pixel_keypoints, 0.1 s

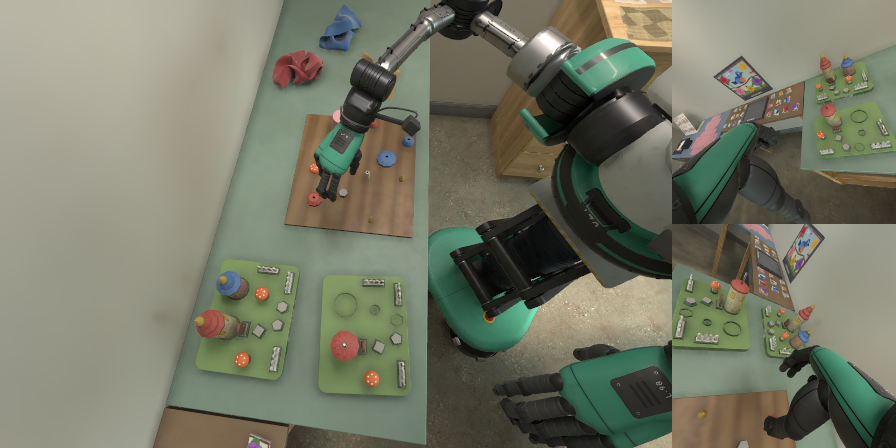R 13 -92 680, 1 39 92, -63 71 -30, 66, tips 15 6 124, 24 87 126, 6 87 126, -10 40 66, -22 39 59. L 262 190 384, 4 38 92, 92 -38 12, 96, tips 15 12 123, 21 -106 124, 4 -106 125, -13 -107 122, -28 -104 102. Base. Camera 797, -3 -38 -92

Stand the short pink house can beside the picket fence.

R504358550516391543491429542t500500500i500500500m500499500r500500500l500500500 L785738500743694500667753500 B500500500
